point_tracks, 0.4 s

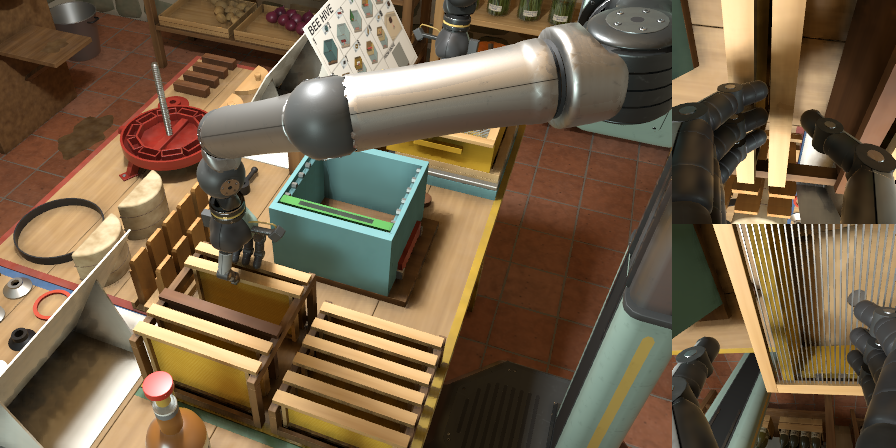R 252 -309 1538, -8 82 56, 45 -48 76, 110, tips 0 -65 145, 23 63 147, 0 63 147, -23 63 147. L -177 80 1224, 2 68 73, -35 69 -64, 26, tips 0 23 145, 23 -22 147, 0 -21 146, -23 -22 147. Base. Camera 1084, -1 -72 -69
0: (452.3, 39.5, 1.471)
1: (433.8, 99.3, 1.489)
2: (451.9, 81.2, 1.587)
3: (0.000, -0.065, 0.145)
4: (0.023, 0.063, 0.147)
5: (0.000, 0.063, 0.147)
6: (-0.023, 0.063, 0.147)
10: (230.1, 222.0, 1.136)
11: (233.5, 275.7, 1.209)
12: (244.6, 257.4, 1.239)
13: (0.000, 0.023, 0.145)
14: (0.023, -0.022, 0.147)
15: (0.000, -0.021, 0.146)
16: (-0.023, -0.022, 0.147)
base: (0.000, 0.000, 0.000)

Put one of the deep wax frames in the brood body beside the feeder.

0: (452.5, 39.4, 1.471)
1: (434.0, 99.3, 1.489)
2: (452.1, 81.2, 1.587)
10: (232.4, 230.0, 1.152)
11: (235.8, 282.0, 1.226)
12: (246.0, 264.8, 1.254)
13: (0.000, 0.020, 0.145)
14: (0.023, -0.018, 0.147)
15: (0.000, -0.019, 0.147)
16: (-0.023, -0.018, 0.147)
